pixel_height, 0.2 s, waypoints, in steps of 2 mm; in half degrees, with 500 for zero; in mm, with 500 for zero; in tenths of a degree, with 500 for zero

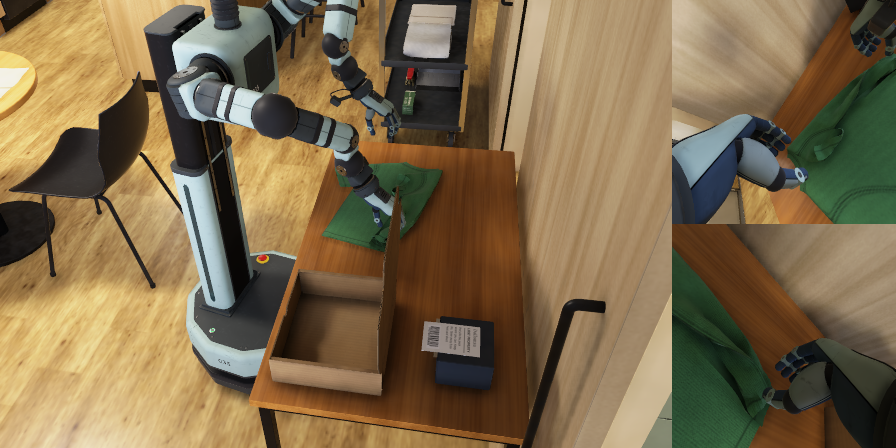R 91 1012 1174, -1 100 0, 92 1 -39, 27, tips 13 20 104, 18 59 105, 4 59 105, -11 60 102. L 90 907 1439, 7 100 -3, -92 7 38, 38, tips 13 -14 104, 18 -64 105, 3 -64 105, -10 -64 103. Base. Camera 1869, -3 65 76, 100 4 0

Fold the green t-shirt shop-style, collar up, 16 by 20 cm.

R387227425502500506499t500500500i500501500m500500500r500500500 L381132481500500500501t500500500i500500500m500500500r500500500 B500500500
